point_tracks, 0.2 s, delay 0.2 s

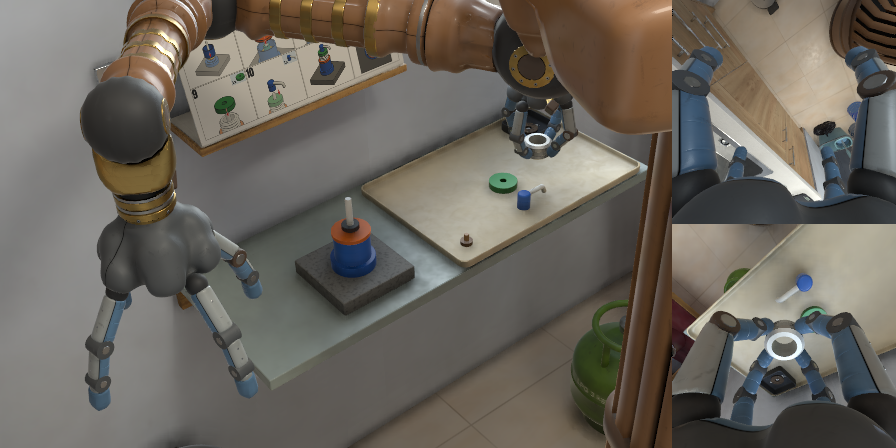R 399 -160 1818, 8 79 60, -70 -38 60, 48, tips 0 -33 179, 34 0 179, 0 35 178, -34 0 178. L -175 127 1032, 8 80 60, 68 -48 55, 195, tips 0 110 179, 110 0 179, 0 -110 179, -110 0 179. Camera 1107, -8 -80 -60
0: (539.8, 88.5, 1.746)
1: (551.2, 147.8, 1.798)
2: (522.5, 136.4, 1.839)
3: (0.000, -0.033, 0.179)
4: (0.034, 0.000, 0.179)
5: (0.000, 0.035, 0.178)
6: (-0.034, 0.000, 0.178)
10: (158.4, 253.4, 0.960)
11: (249.3, 286.7, 1.091)
12: (100.5, 392.8, 0.972)
13: (0.000, 0.110, 0.179)
14: (0.110, 0.000, 0.179)
15: (0.000, -0.110, 0.179)
16: (-0.110, 0.000, 0.179)

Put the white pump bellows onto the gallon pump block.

0: (506.6, 83.7, 1.692)
1: (517.2, 143.2, 1.749)
2: (492.9, 135.4, 1.778)
3: (0.000, -0.025, 0.176)
4: (0.023, 0.000, 0.174)
5: (0.000, 0.025, 0.174)
6: (-0.024, 0.000, 0.174)
10: (157.7, 254.0, 0.960)
11: (248.7, 287.1, 1.092)
12: (99.9, 393.3, 0.973)
